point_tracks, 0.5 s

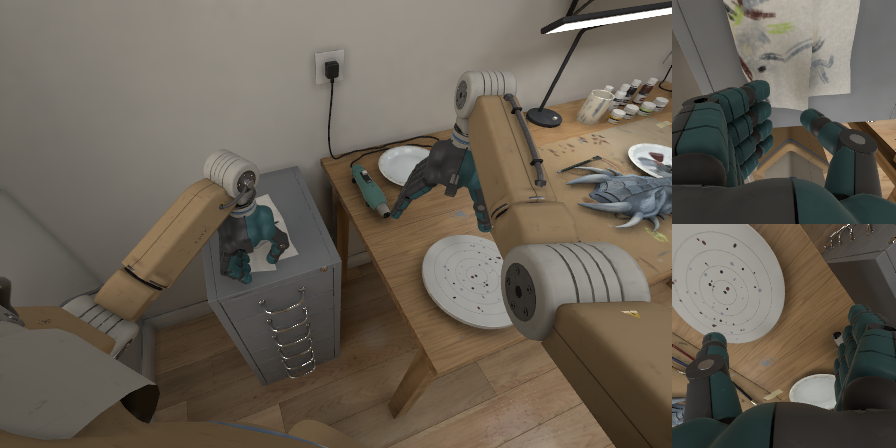R 237 -32 709, 0 66 75, -91 -31 28, 156, tips 0 -96 181, 43 93 184, 14 93 184, -14 93 184, -43 93 184. L -193 85 769, -2 66 75, 96 -18 19, 39, tips 0 37 180, 43 -28 183, 14 -28 183, -14 -28 183, -43 -28 183. Camera 678, 0 -66 -76
0: (456.6, 165.9, 0.619)
1: (482.0, 220.8, 0.685)
2: (403.0, 197.1, 0.733)
3: (0.000, -0.096, 0.181)
4: (0.043, 0.093, 0.184)
5: (0.014, 0.093, 0.184)
6: (-0.014, 0.093, 0.184)
7: (-0.043, 0.093, 0.184)
10: (246.2, 225.7, 0.678)
11: (267.7, 255.4, 0.774)
12: (243.1, 260.4, 0.763)
13: (0.000, 0.037, 0.180)
14: (0.043, -0.028, 0.183)
15: (0.014, -0.028, 0.183)
16: (-0.014, -0.028, 0.183)
17: (-0.043, -0.028, 0.183)

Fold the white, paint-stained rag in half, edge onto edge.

0: (456.5, 166.0, 0.619)
1: (482.0, 220.9, 0.685)
2: (403.0, 197.1, 0.733)
10: (245.7, 232.2, 0.695)
11: (266.1, 260.9, 0.791)
12: (243.2, 265.7, 0.780)
13: (0.000, 0.033, 0.180)
14: (0.043, -0.029, 0.184)
15: (0.014, -0.029, 0.184)
16: (-0.014, -0.029, 0.184)
17: (-0.043, -0.029, 0.184)
